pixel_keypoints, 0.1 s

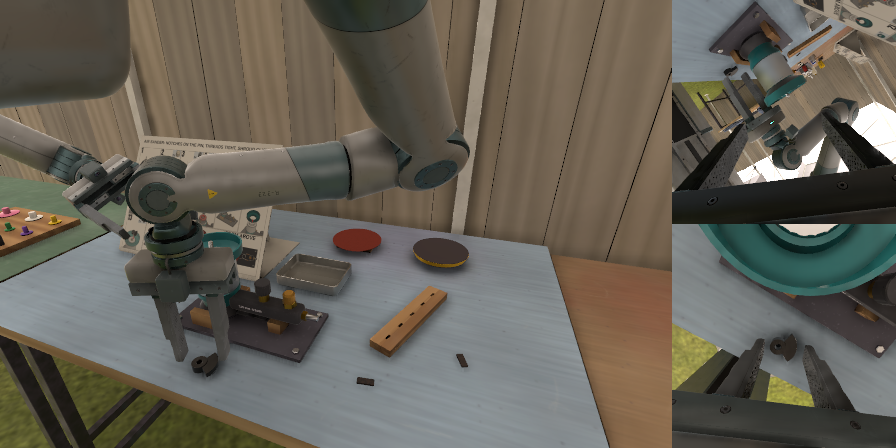R -204 192 541, 3 91 42, 100 -3 0, 54. L -347 -26 651, 83 38 -41, 55 -69 47, 103. Base. Camera 431, -2 -91 -42

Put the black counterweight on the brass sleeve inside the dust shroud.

R351589501343688501390686501 L275445500
